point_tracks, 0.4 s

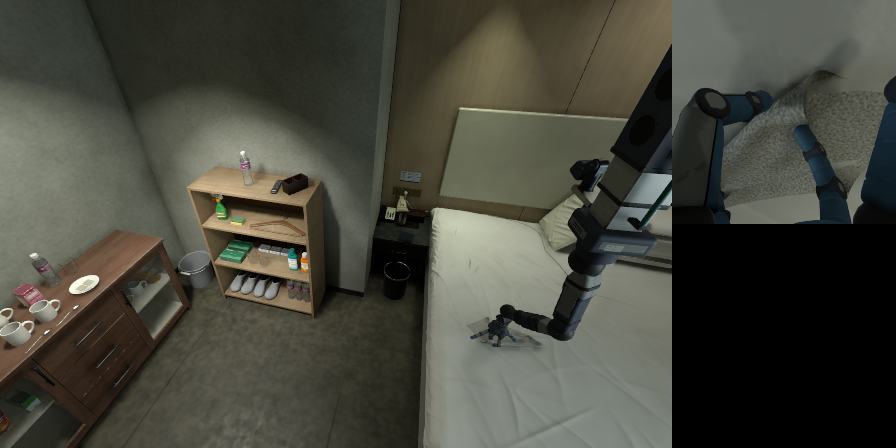R 863 641 1671, 0 80 59, 8 -59 80, 34, tips 0 -25 147, 113 0 130, 0 24 147, -114 0 129. Base. Camera 1529, 0 -80 -60
0: (498.5, 326.2, 1.600)
1: (493.3, 343.8, 1.650)
2: (490.0, 335.0, 1.693)
3: (0.000, -0.025, 0.147)
4: (0.113, 0.000, 0.130)
5: (0.000, 0.024, 0.147)
6: (-0.114, 0.000, 0.129)
base: (0.000, 0.000, 0.000)

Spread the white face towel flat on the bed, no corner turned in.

0: (498.5, 326.2, 1.600)
1: (492.7, 342.4, 1.657)
2: (490.5, 336.4, 1.686)
3: (0.000, -0.017, 0.147)
4: (0.115, 0.000, 0.129)
5: (0.000, 0.015, 0.147)
6: (-0.114, 0.000, 0.130)
